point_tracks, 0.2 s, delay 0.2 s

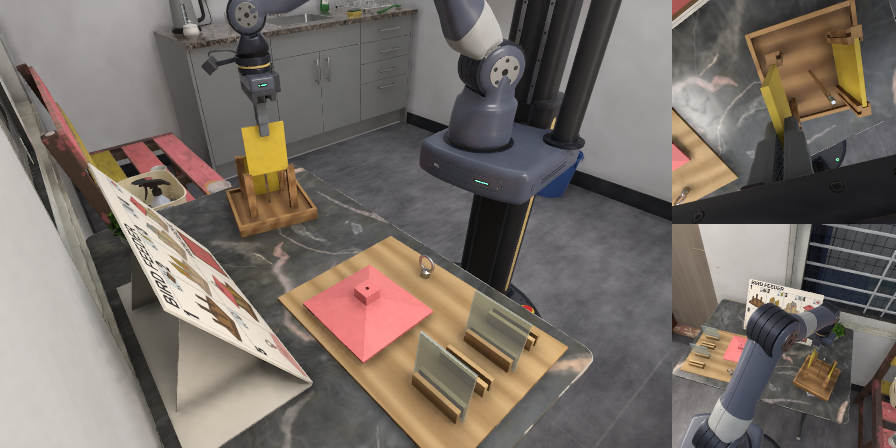R -156 -203 855, 3 82 57, -38 -51 77, 5. Base. Camera 545, -4 -82 -57
0: (253.9, 70.3, 0.787)
1: (263.6, 130.3, 0.845)
2: (260.8, 126.5, 0.864)
base: (0.000, 0.000, 0.000)

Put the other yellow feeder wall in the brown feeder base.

0: (255.0, 75.5, 0.792)
1: (264.4, 134.4, 0.852)
2: (262.1, 131.3, 0.868)
